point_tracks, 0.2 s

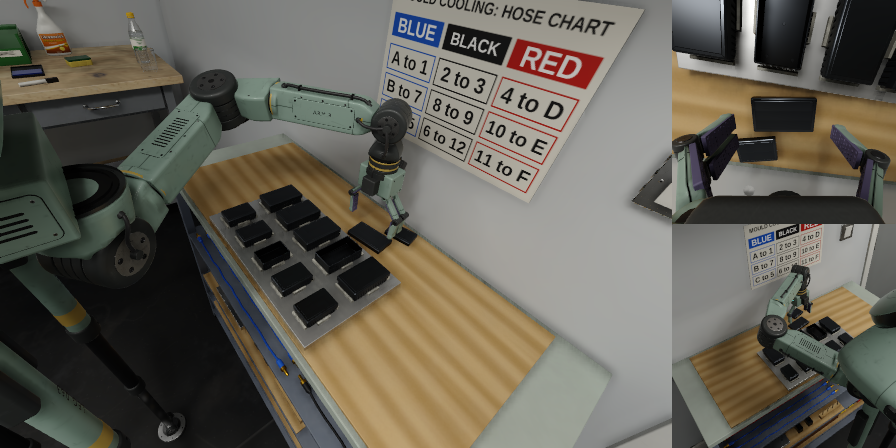R 88 -9 746, -7 75 65, -73 -48 48, 111. Base. Camera 1392, 7 -75 -65
0: (380.0, 176.8, 0.667)
1: (394.2, 232.9, 0.714)
2: (351.1, 206.8, 0.777)
base: (0.000, 0.000, 0.000)

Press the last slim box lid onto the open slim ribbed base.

0: (379.7, 179.2, 0.671)
1: (393.9, 234.9, 0.718)
2: (351.0, 208.6, 0.781)
